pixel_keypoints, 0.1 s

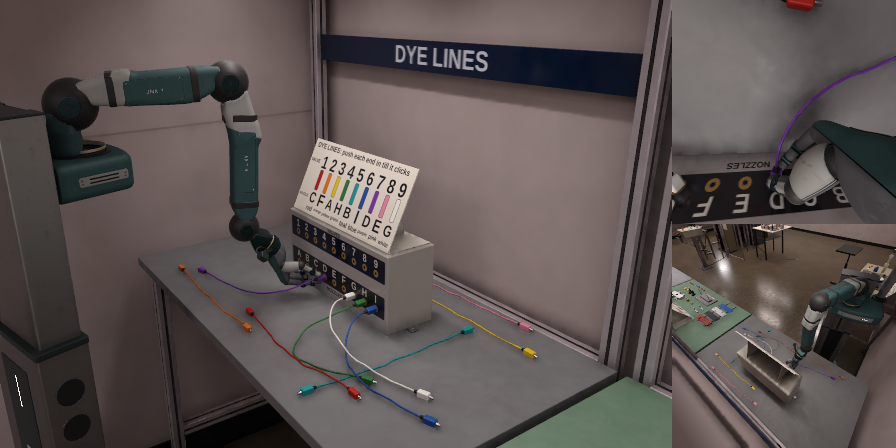R -50 140 1635, 98 20 6, -19 73 65, 2, tips 18 35 124, 17 58 125, 6 45 62. Base. Camera 737, -1 -94 -34

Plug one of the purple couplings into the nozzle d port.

R435565499481572498479583501t500496500i499503499m500500500 B500500500
